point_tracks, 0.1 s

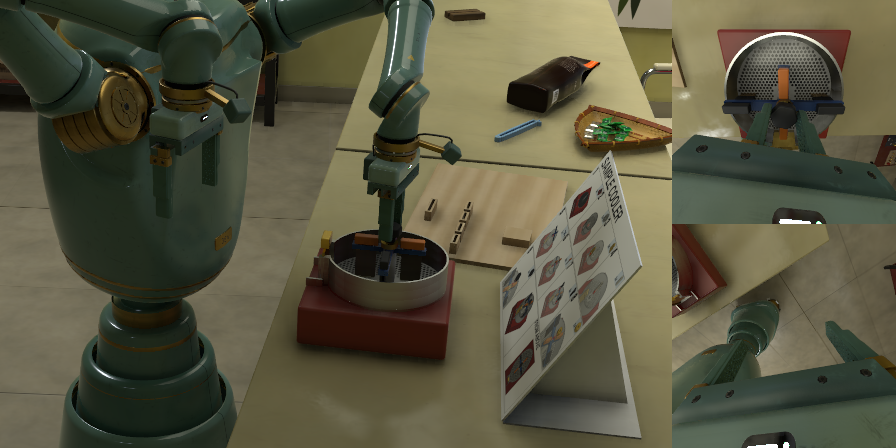R -195 -43 1472, -5 91 42, -39 37 -84, 110. L 84 6 1740, -4 91 42, -36 38 -85, 35. Base. Camera 897, 5 -91 -42
0: (186.2, 103.7, 1.421)
1: (210.6, 174.0, 1.527)
2: (161.4, 208.4, 1.417)
10: (394.3, 154.6, 1.689)
11: (383.6, 233.4, 1.716)
12: (394.9, 220.1, 1.763)
base: (0.000, 0.000, 0.000)

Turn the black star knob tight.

0: (186.2, 103.6, 1.422)
1: (210.7, 173.9, 1.527)
2: (161.4, 208.3, 1.417)
10: (394.2, 154.3, 1.689)
11: (387.0, 228.9, 1.730)
12: (391.2, 224.1, 1.747)
